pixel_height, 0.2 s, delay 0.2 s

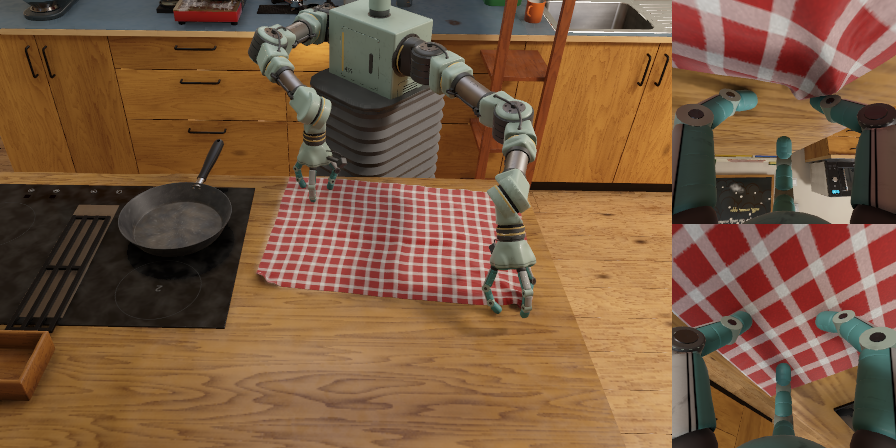R -53 965 1389, 0 100 -3, -91 -1 -41, 69, tips 0 -43 147, 37 21 147, -37 20 146. L 396 956 930, 10 85 -52, 77 26 58, 59, tips 0 37 146, 32 -19 147, -33 -19 147. Camera 980, 0 62 79, 100 -1 0

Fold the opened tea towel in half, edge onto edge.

R304191013500493499502t500500500i500500500m498503502 L523308023500500500501t500501501i500500500m500500500
